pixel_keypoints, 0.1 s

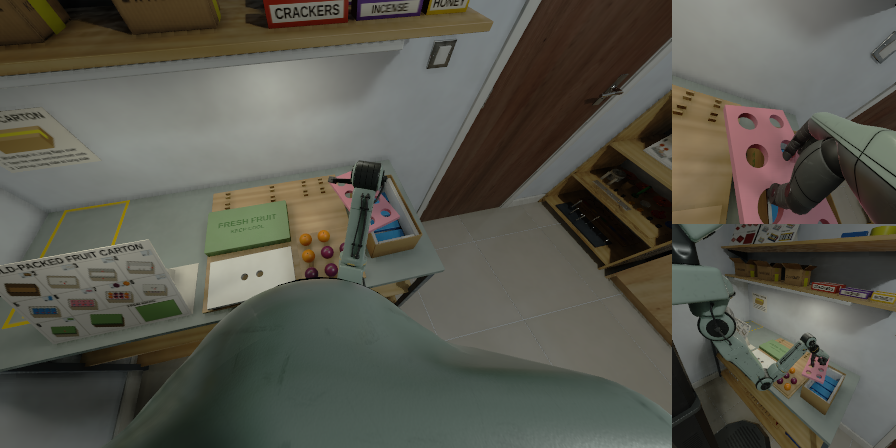R 98 -101 820, 0 53 85, 31 -80 51, 23, tips 20 26 148, 20 84 150, 8 53 77, -13 51 68. Base. Head -12 57. Camera 812, 0 -54 -84

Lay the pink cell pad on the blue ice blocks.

R543421503537460508539452498t501514497i501486497m500500500r500500501 B500500500 E499500
